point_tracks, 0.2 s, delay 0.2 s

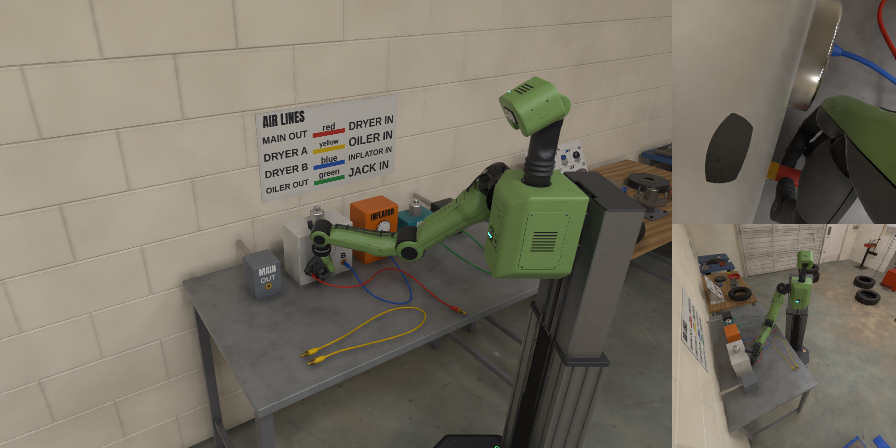R -88 188 1733, -60 70 39, 75 33 56, 2, tips 16 35 106, 19 58 108, 7 46 62, -10 43 56. Base. Camera 986, 0 -89 -45
0: (330.4, 253.5, 1.686)
1: (307.6, 275.5, 1.726)
2: (312.5, 277.2, 1.739)
3: (0.016, 0.035, 0.106)
4: (0.019, 0.058, 0.108)
5: (0.007, 0.046, 0.062)
6: (-0.010, 0.043, 0.056)
base: (0.000, 0.000, 0.000)

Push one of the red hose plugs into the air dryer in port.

0: (330.6, 253.7, 1.685)
1: (307.4, 275.5, 1.725)
2: (313.1, 277.5, 1.739)
3: (0.015, 0.031, 0.106)
4: (0.019, 0.061, 0.108)
5: (0.007, 0.046, 0.063)
